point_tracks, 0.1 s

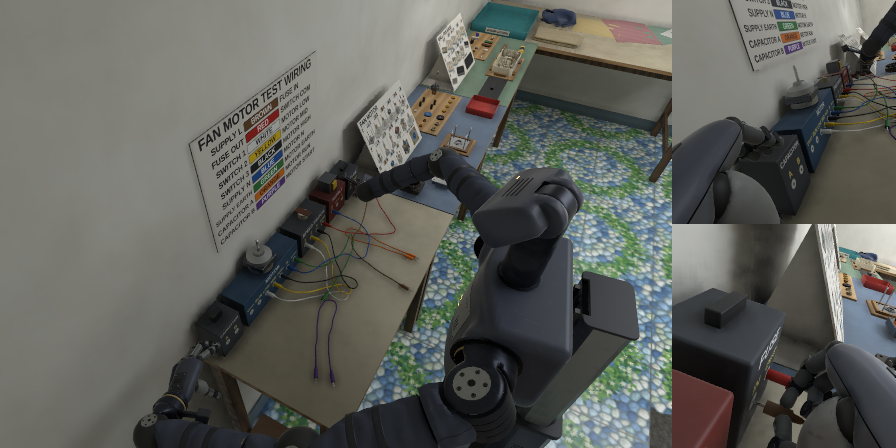R 85 -131 1733, -29 35 89, 46 -76 45, 0, tips 17 34 106, 19 56 108, 7 44 68, -10 42 60, -22 40 54. L -295 359 1073, 35 23 91, 13 95 -29, 96, tips 15 12 123, 21 -106 124, 4 -106 125, -13 -107 122, -28 -104 102. Camera 1166, 1 -71 -70
0: (367.1, 176.2, 1.626)
1: (355.3, 191.7, 1.728)
2: (357.5, 188.0, 1.737)
3: (0.017, 0.034, 0.106)
4: (0.019, 0.056, 0.108)
5: (0.007, 0.044, 0.068)
6: (-0.010, 0.042, 0.060)
7: (-0.022, 0.040, 0.054)
10: (181.9, 373.3, 0.964)
11: (215.6, 394.6, 1.056)
12: (213.4, 345.1, 1.090)
13: (0.015, 0.012, 0.123)
14: (0.021, -0.106, 0.124)
15: (0.004, -0.106, 0.125)
16: (-0.013, -0.107, 0.122)
17: (-0.028, -0.104, 0.102)

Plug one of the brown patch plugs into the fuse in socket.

0: (366.7, 175.8, 1.626)
1: (354.9, 191.3, 1.728)
2: (357.1, 187.6, 1.738)
3: (0.017, 0.037, 0.105)
4: (0.019, 0.052, 0.106)
7: (-0.021, 0.040, 0.054)
10: (181.9, 373.2, 0.964)
11: (215.6, 394.5, 1.056)
12: (213.5, 345.0, 1.090)
